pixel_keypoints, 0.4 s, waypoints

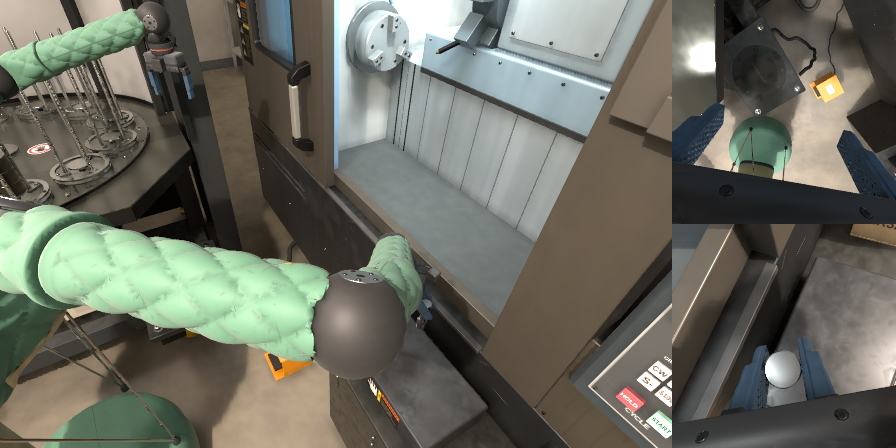R 247 228 964, 51 79 34, -44 58 -69, 27. L -521 -424 1171, -1 76 64, 96 18 -20, 110. Camera 1580, 0 -76 -64

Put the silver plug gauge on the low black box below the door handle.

R564621515585664504583672524 L328244500356306500321300500
